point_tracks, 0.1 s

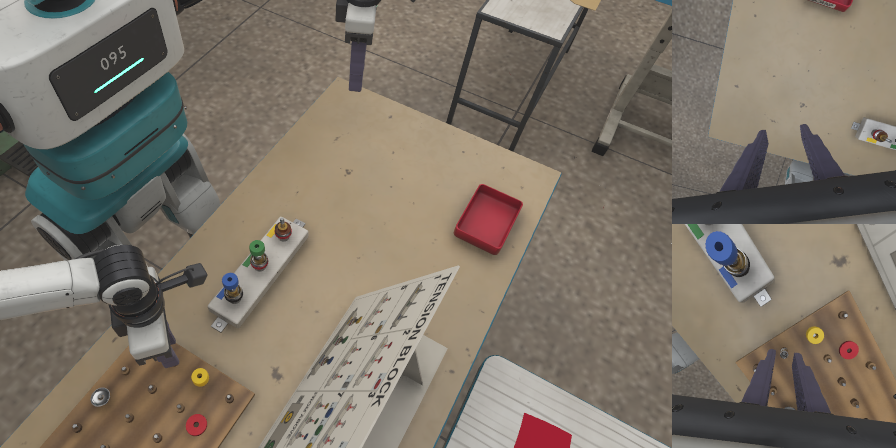R -277 210 886, -3 56 83, 31 79 -53, 26. L 41 -291 1043, -3 56 83, -11 82 -56, 50. Base. Camera 915, 3 -56 -83
0: (149.1, 319.5, 0.787)
1: (165.6, 336.9, 0.898)
2: (169.6, 362.6, 0.874)
10: (360.4, 19.5, 0.944)
11: (354.3, 85.6, 1.023)
12: (357.4, 61.8, 1.062)
base: (0.000, 0.000, 0.000)

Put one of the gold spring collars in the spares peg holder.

0: (151.2, 303.9, 0.771)
1: (167.7, 323.6, 0.882)
2: (171.9, 349.3, 0.858)
10: (360.3, 19.5, 0.944)
11: (354.2, 85.6, 1.023)
12: (357.3, 61.8, 1.063)
